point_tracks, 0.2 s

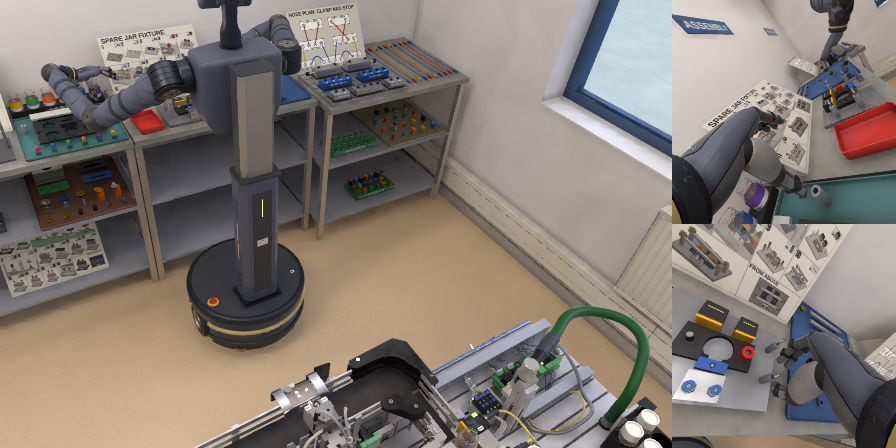R -534 -565 2358, -4 75 66, -28 -65 71, 29, tips 15 25 124, 24 69 125, 6 69 125, -10 41 66, -22 39 59. L -938 -555 2217, 26 42 87, -60 78 -20, 96, tips 15 12 123, 21 -106 124, 4 -106 125, -13 -107 122, -28 -104 102. Base. Camera 1247, 8 -75 -65
0: (208.6, 66.7, 2.278)
1: (212.4, 95.4, 2.340)
2: (211.0, 90.0, 2.375)
3: (0.015, 0.025, 0.124)
4: (0.024, 0.069, 0.125)
5: (0.006, 0.069, 0.125)
6: (-0.010, 0.041, 0.066)
7: (-0.022, 0.039, 0.059)
10: (85.4, 67.2, 2.113)
11: (95.0, 97.3, 2.206)
12: (114.4, 76.6, 2.229)
13: (0.015, 0.012, 0.123)
14: (0.021, -0.106, 0.124)
15: (0.004, -0.106, 0.125)
16: (-0.013, -0.107, 0.122)
17: (-0.028, -0.104, 0.102)
base: (0.000, 0.000, 0.000)

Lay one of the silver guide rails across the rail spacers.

0: (210.0, 59.3, 2.272)
1: (213.9, 88.3, 2.334)
2: (212.4, 83.0, 2.369)
4: (0.024, 0.068, 0.125)
7: (-0.021, 0.039, 0.059)
10: (85.4, 67.2, 2.112)
11: (94.9, 97.3, 2.205)
12: (114.4, 76.6, 2.228)
